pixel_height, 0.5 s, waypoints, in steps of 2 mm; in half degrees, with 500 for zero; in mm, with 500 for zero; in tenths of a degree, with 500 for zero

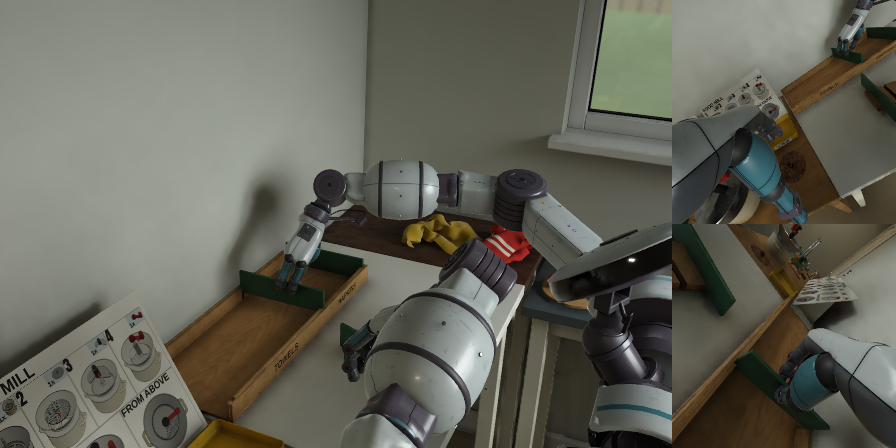R -95 876 1606, -29 95 13, -40 0 -92, 2, tips 22 46 153, 31 68 154, 6 68 154. L 111 714 1002, 1 100 0, 90 -1 -43, 119, tips 21 14 152, 30 -130 154, 6 -130 154. Base. Camera 1803, 1 41 91, 100 -1 0

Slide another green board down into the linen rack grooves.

R290286459501500502498t503524490i498484493m500490495 L398377544500500501500 B500500500
